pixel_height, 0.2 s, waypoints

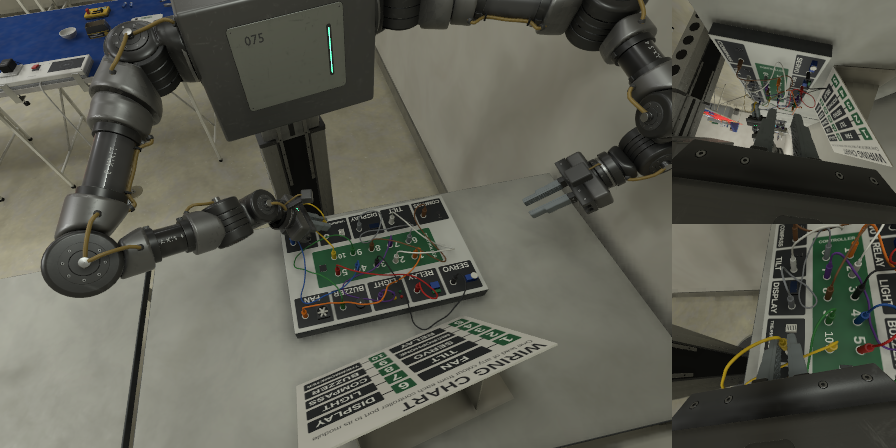R -79 727 506, 62 73 30, 43 1 -90, 11. L 375 604 445, -76 64 -9, 11 0 -99, 22. Base. Camera 831, -5 82 57, 100 6 0

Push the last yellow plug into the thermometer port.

R323228081499499500489 L532205227500500500500 B500500501
